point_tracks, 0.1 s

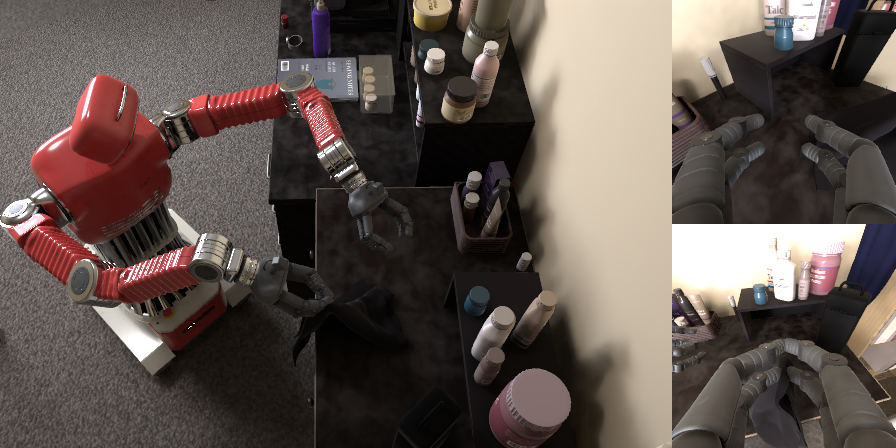R -27 151 1163, 89 37 26, -18 82 -55, 0, tips 18 -4 146, 18 6 147, -18 7 146, -18 -9 145. L 137 37 1357, 57 82 4, -76 54 -36, 45, tips 19 31 147, 18 -30 147, -18 -31 147, -18 31 146. Camera 1300, 0 -56 -83
0: (266.4, 277.6, 1.132)
1: (322.5, 293.7, 1.169)
2: (320.6, 302.6, 1.158)
3: (0.018, -0.004, 0.146)
4: (0.018, 0.006, 0.147)
5: (-0.018, 0.007, 0.146)
6: (-0.018, -0.009, 0.145)
10: (364.5, 196.7, 1.351)
11: (383.5, 246.6, 1.345)
12: (403.5, 231.2, 1.368)
13: (0.019, 0.031, 0.147)
14: (0.018, -0.030, 0.147)
15: (-0.018, -0.031, 0.147)
16: (-0.018, 0.031, 0.146)

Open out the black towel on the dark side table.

0: (269.0, 280.0, 1.116)
1: (325.7, 296.3, 1.153)
2: (323.8, 305.3, 1.142)
3: (0.018, 0.021, 0.132)
4: (0.018, -0.031, 0.122)
5: (-0.018, -0.024, 0.125)
6: (-0.018, 0.021, 0.127)
10: (364.6, 196.6, 1.352)
11: (383.5, 246.6, 1.345)
12: (403.6, 231.1, 1.369)
14: (0.018, -0.031, 0.147)
15: (-0.018, -0.031, 0.146)
